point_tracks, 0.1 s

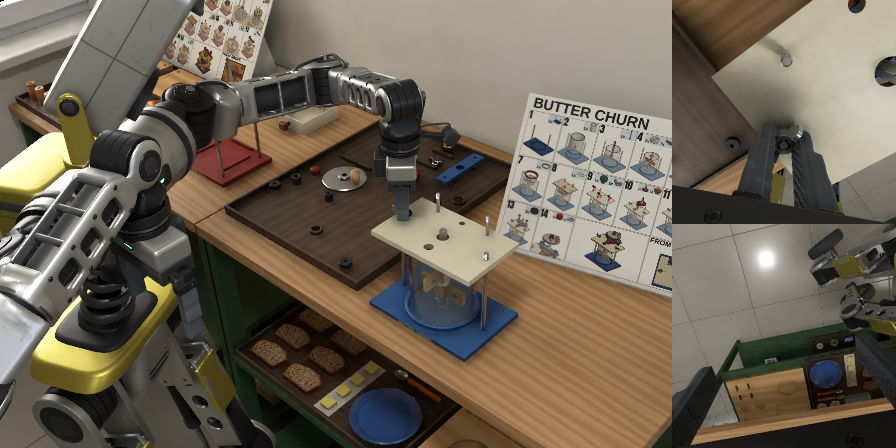R -212 100 988, 7 81 58, -71 -37 60, 110. L 115 -24 1383, 7 81 58, -6 58 -81, 15. Base. Camera 970, -7 -81 -58
0: (142.7, 225.5, 0.919)
1: (194.8, 327.8, 0.949)
2: (133.7, 282.7, 1.028)
10: (400.0, 148.7, 1.313)
11: (401.9, 214.7, 1.368)
12: (401.8, 203.3, 1.397)
base: (0.000, 0.000, 0.000)

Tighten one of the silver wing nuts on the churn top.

0: (142.7, 225.4, 0.919)
1: (194.8, 327.7, 0.949)
2: (133.7, 282.6, 1.028)
10: (399.9, 148.6, 1.313)
11: (400.1, 213.2, 1.372)
12: (403.3, 204.5, 1.393)
